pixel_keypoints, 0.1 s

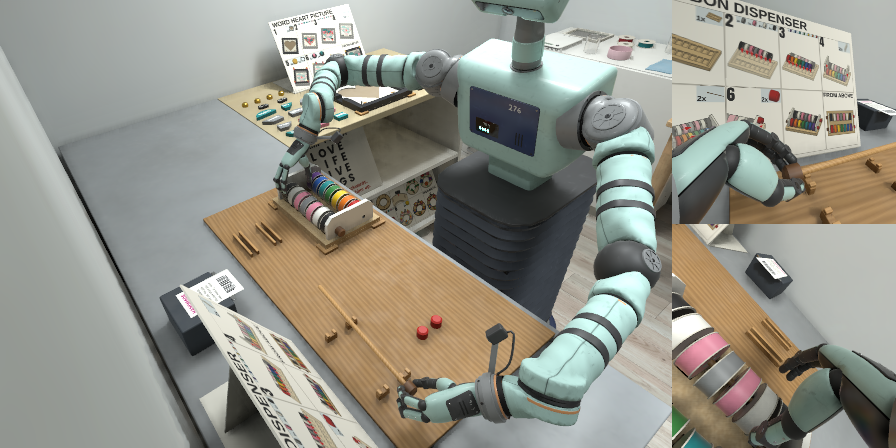R -104 -104 1130, 6 78 62, -80 41 -44, 66, tips 13 0 105, 20 78 106, 6 78 105. L 117 260 678, -44 9 89, 81 -40 44, 16, tips 13 -24 104, 20 -51 105, 6 -53 105. Base. Camera 704, -6 -78 -62

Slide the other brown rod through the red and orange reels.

R454378500474429501445449498t500500500i500500500m500500500 L634744528585709519576721529t501485495i499507498m500508497 B500500500
